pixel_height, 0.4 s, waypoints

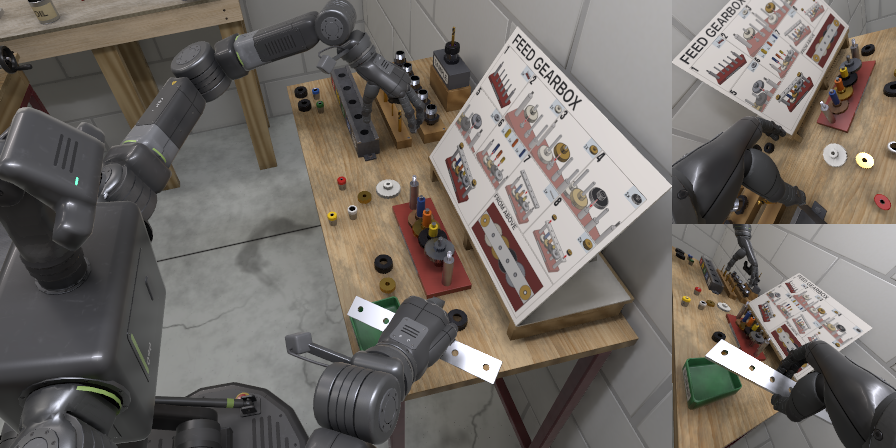R 54 644 353, 21 93 31, 52 -37 77, 26, tips 14 25 124, 24 66 125, 6 67 124, -10 43 56, -22 42 51. L 46 639 846, 0 100 0, -93 0 37, 88, tips 15 2 125, 24 -100 126, 7 -102 126, -10 -40 66, -21 -39 59. Base. Camera 782, -8 74 66, 99 10 0

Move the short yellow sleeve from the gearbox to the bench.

R419335138499501501485t504525492i498487496m499490496r500500500l501499501 L396134142500500500464t500481500i500519500m500519500r500500500l500500500 B500500500
